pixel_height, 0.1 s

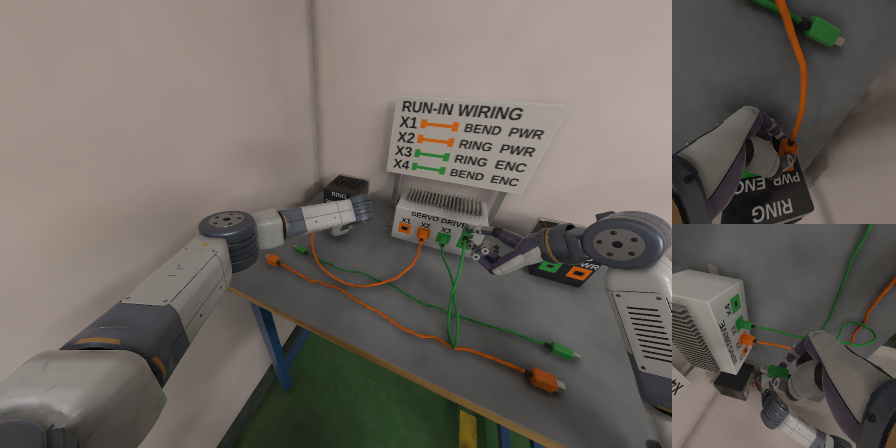R 301 321 393, -56 11 82, 4 99 -10, 5, tips 17 32 125, 16 59 126, 6 45 63, -10 43 56, -22 42 51. L -31 447 665, -43 11 90, -4 -99 10, 8, tips 15 -31 124, 15 -63 125, 7 -45 63, -10 -43 56, -22 -41 51. Base. Head 16 36. Camera 498, 0 59 81, 100 0 0

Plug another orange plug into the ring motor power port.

R468236177500500500495t502519494i503481493m500500500r500500500l500500500 L327214051499501500492t503465483i507534482m500500500r500500500l501501501 B500500500
